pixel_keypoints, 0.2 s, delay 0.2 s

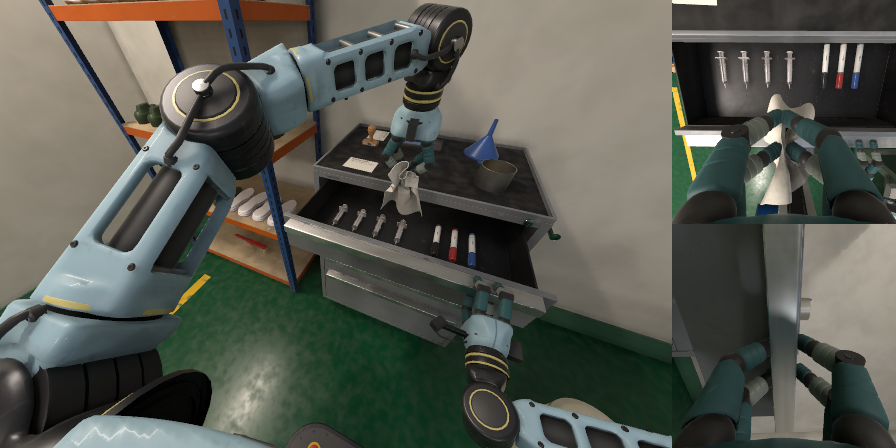R 306 136 465, 41 -62 66, -1 -73 -68, 7, tips 19 -6 130, 19 17 130, -19 17 130, -19 -7 130. L 150 -117 479, 6 63 77, 91 28 -30, 0, tips 19 2 132, 19 -7 133, -19 -8 125, -19 10 126. Camera 511, 0 -74 -67

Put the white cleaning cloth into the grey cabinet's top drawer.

R647681496644600494647593505t500510495i500480491m500481492r500514493 L573389636566461602558458601t500476484i500539472m500503499r500495498
